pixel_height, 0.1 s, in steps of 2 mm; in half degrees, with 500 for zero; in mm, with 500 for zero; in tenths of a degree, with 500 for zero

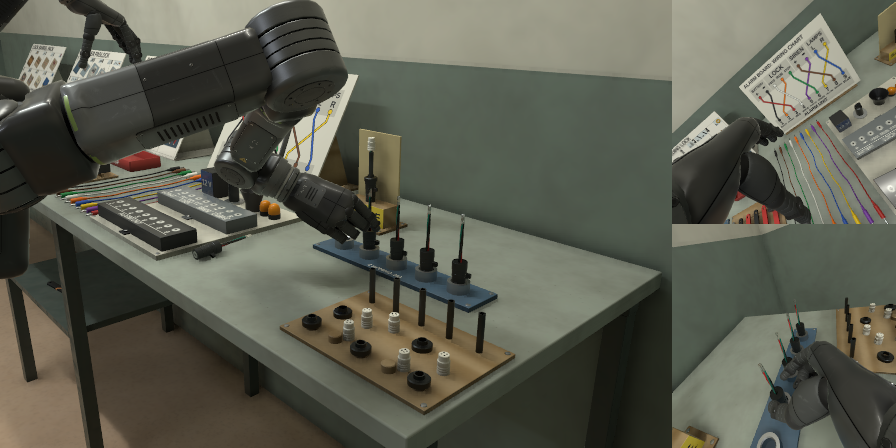R 45 325 963, 57 63 52, 67 2 -75, 19, tips 16 23 125, 15 71 126, 6 43 74, -10 40 66, -22 39 60. L -467 93 1322, 0 100 0, -74 0 -68, 96, tips 15 12 123, 21 -106 124, 4 -106 125, -13 -107 122, -28 -104 102. Base. Camera 1197, 0 32 95, 100 0 0

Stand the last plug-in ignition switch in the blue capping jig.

R351204452495500505500t500500500i500500500m500500499r500500500l500500500 L110060552 B500500500
